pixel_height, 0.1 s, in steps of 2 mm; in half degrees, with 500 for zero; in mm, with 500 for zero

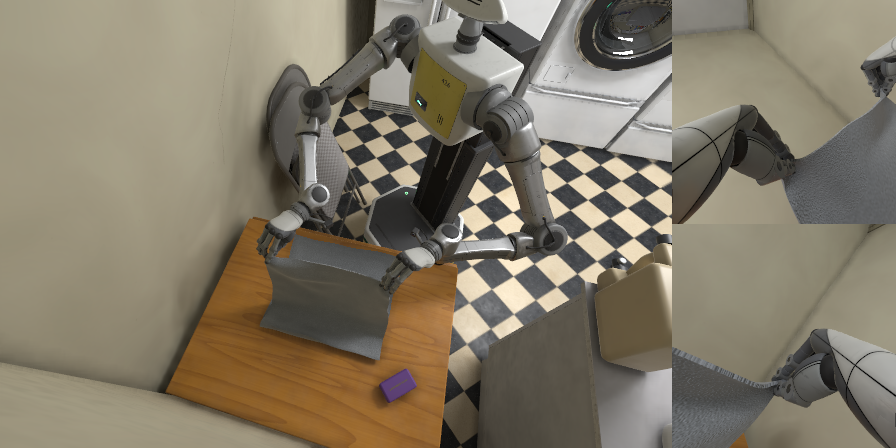R -213 886 426, -53 61 -60, -37 -79 -48, 0, tips 18 45 134, 26 57 137, 5 45 132, -11 51 132. L 121 885 341, -65 49 -59, 42 87 25, 0, tips 17 -42 135, 22 -55 136, 7 -50 135, -11 -52 132. Camera 1889, -2 86 52, 100 2 0

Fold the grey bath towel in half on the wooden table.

R270254494503500498501t503525489i495481492m500499499r500501500 L385280494503500498500t504472488i500518493m498507496r500500500
